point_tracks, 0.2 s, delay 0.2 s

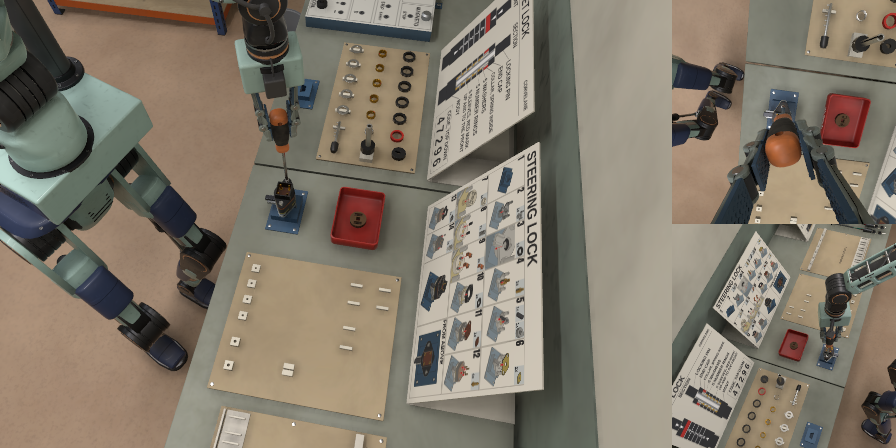R -101 -175 922, 0 48 88, 98 -19 10, 31. Base. Camera 1768, 0 -49 -87
0: (271.5, 77.2, 0.817)
1: (264.8, 128.2, 0.920)
2: (292.7, 123.3, 0.925)
base: (0.000, 0.000, 0.000)

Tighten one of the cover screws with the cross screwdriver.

0: (271.6, 76.4, 0.816)
1: (268.1, 122.1, 0.924)
2: (289.1, 129.0, 0.917)
